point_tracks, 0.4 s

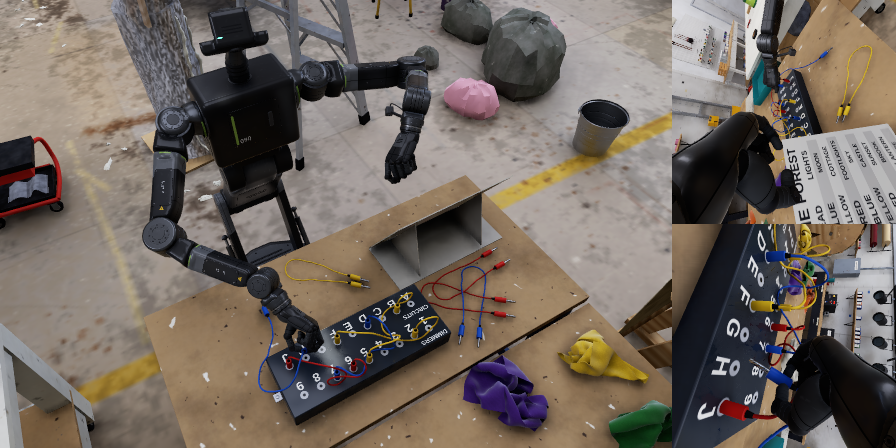R -85 347 1323, 0 100 5, 100 1 -4, 1, tips 19 37 106, 18 61 107, 6 45 63, -11 43 56, -22 42 51. L 197 -128 1437, 31 82 49, 73 -53 42, 16, tips 17 -25 106, 17 -69 108, 7 -44 74, -10 -40 66, -21 -39 59. Base. Camera 1365, -3 -64 -77
0: (303.0, 309.1, 1.316)
1: (299.1, 353.8, 1.323)
2: (307.0, 353.9, 1.322)
3: (0.019, 0.037, 0.106)
4: (0.018, 0.061, 0.107)
5: (0.006, 0.045, 0.063)
6: (-0.011, 0.043, 0.056)
7: (-0.022, 0.042, 0.051)
10: (392.8, 141.5, 1.378)
11: (407.6, 175.6, 1.444)
12: (399.1, 181.9, 1.429)
13: (0.017, -0.025, 0.106)
14: (0.017, -0.069, 0.108)
15: (0.007, -0.044, 0.074)
16: (-0.010, -0.040, 0.066)
17: (-0.021, -0.039, 0.059)
base: (0.000, 0.000, 0.000)

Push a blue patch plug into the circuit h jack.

0: (304.1, 310.4, 1.343)
1: (297.6, 355.9, 1.326)
2: (305.1, 356.3, 1.327)
3: (0.021, 0.053, 0.097)
4: (0.021, 0.046, 0.098)
5: (0.006, 0.044, 0.063)
6: (-0.011, 0.043, 0.055)
10: (392.7, 141.4, 1.378)
11: (407.6, 175.5, 1.445)
12: (399.1, 181.8, 1.429)
13: (0.017, -0.024, 0.107)
16: (-0.010, -0.041, 0.066)
